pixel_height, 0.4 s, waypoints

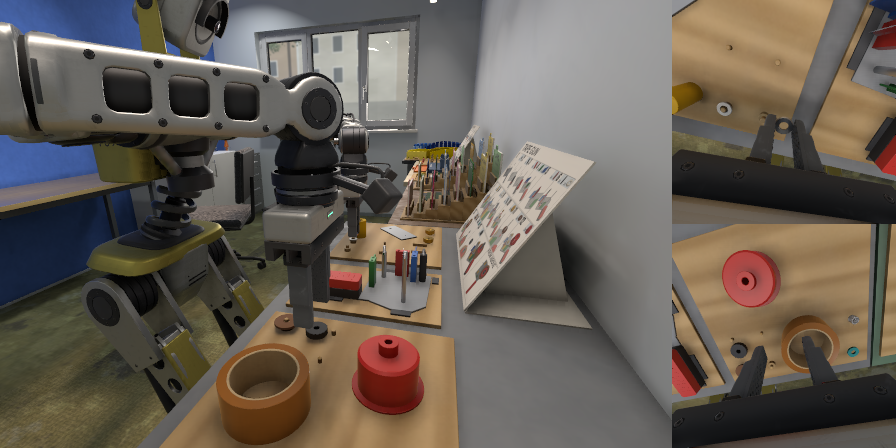R -31 200 341, 0 100 0, -29 0 -96, 44. L 37 257 773, 0 100 0, -24 0 -97, 21. Base. Camera 323, -1 30 95, 100 2 0

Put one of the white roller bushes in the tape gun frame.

R312302123 L383232099500477500479 B500500500
